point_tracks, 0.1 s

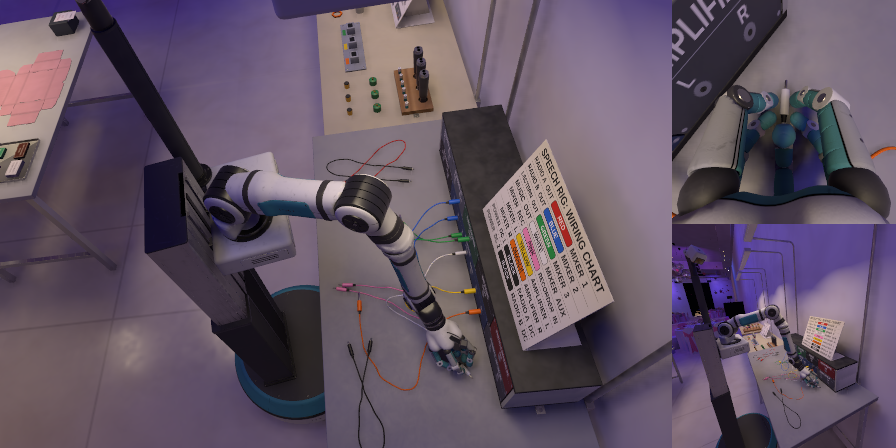R 352 394 1317, 52 80 30, -76 27 60, 25, tips 0 -25 147, 24 -8 147, 9 13 146, 12 -17 93, -16 -7 146. Base. Camera 2225, -13 -53 -84
0: (440.1, 330.9, 1.282)
1: (466.5, 361.3, 1.304)
2: (451.9, 362.7, 1.331)
3: (0.000, -0.025, 0.147)
4: (0.024, -0.008, 0.147)
5: (0.009, 0.013, 0.146)
6: (0.012, -0.017, 0.093)
7: (-0.016, -0.007, 0.146)
base: (0.000, 0.000, 0.000)

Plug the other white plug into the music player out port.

0: (440.0, 331.0, 1.284)
1: (465.2, 361.5, 1.308)
2: (452.6, 362.7, 1.331)
4: (0.023, -0.008, 0.147)
5: (0.002, 0.003, 0.139)
7: (-0.004, -0.002, 0.139)
